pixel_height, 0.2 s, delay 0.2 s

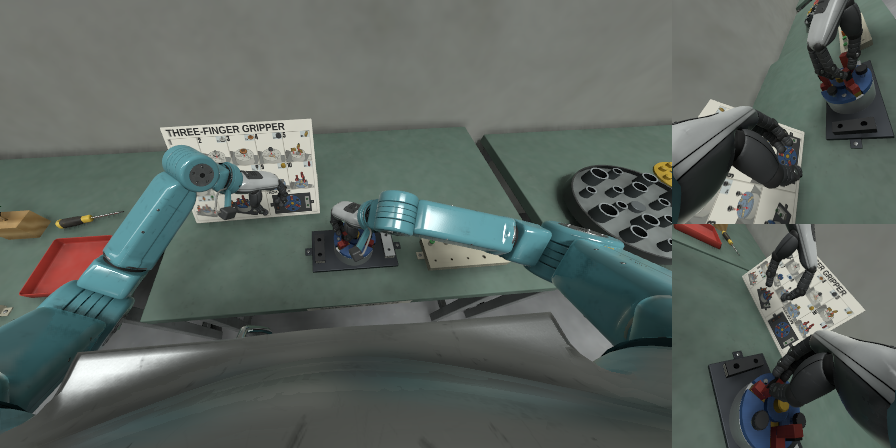R 21 509 288, -3 100 -1, -61 -1 79, 10, tips 15 34 124, 23 57 125, 7 61 126. L -169 478 353, 0 100 0, -72 0 -70, 30, tips 15 -24 124, 24 -70 125, 6 -69 125. Base. Camera 651, 0 85 53, 100 0 0

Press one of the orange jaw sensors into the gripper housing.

R343231149500500500495t500503500i500497500m500495499 L271205173500500500500t500500500i500500500m500499500 B500500500
